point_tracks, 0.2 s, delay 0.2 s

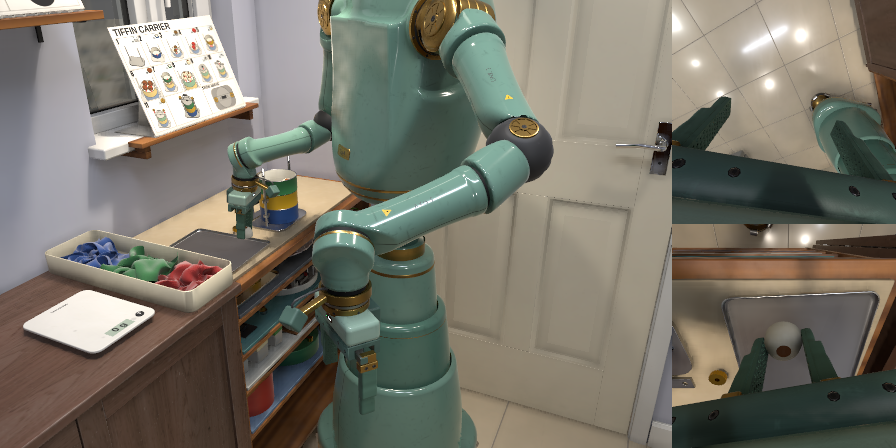R -240 17 1553, -7 90 42, -25 39 -89, 38. L 16 217 832, 3 92 40, -41 -35 84, 110. Base. Camera 1489, -3 -92 -40
0: (244.1, 187.2, 1.503)
1: (247.8, 225.2, 1.579)
2: (239.4, 234.0, 1.528)
10: (344.6, 303.8, 0.784)
11: (328.1, 352.4, 0.887)
12: (367.4, 405.5, 0.777)
base: (0.000, 0.000, 0.000)

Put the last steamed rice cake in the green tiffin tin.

0: (249.8, 155.5, 1.528)
1: (255.9, 194.6, 1.603)
2: (243.6, 201.3, 1.559)
10: (344.8, 303.5, 0.784)
11: (328.2, 352.1, 0.887)
12: (367.6, 405.2, 0.777)
